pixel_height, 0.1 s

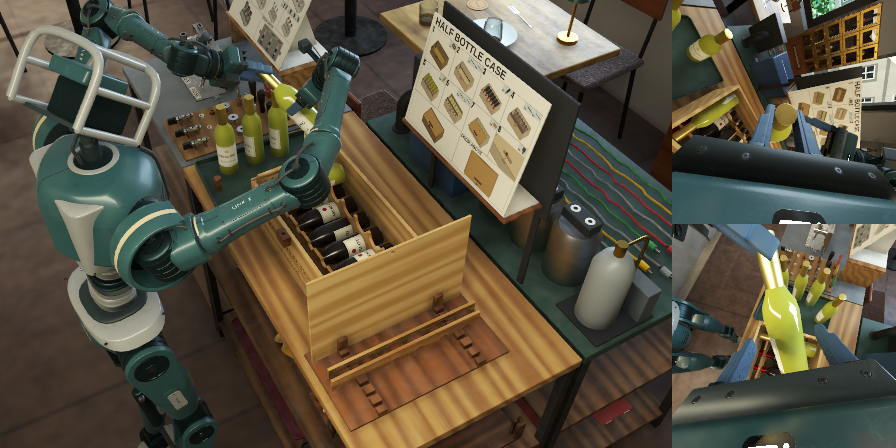R -83 1033 1422, -44 76 47, 55 -19 81, 82. L -179 1004 1480, 80 45 40, 57 -77 -27, 26. Base. Camera 1483, 0 72 70, 100 0 0

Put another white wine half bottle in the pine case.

R298101431500501502500 L262072481499500497490 B500500500
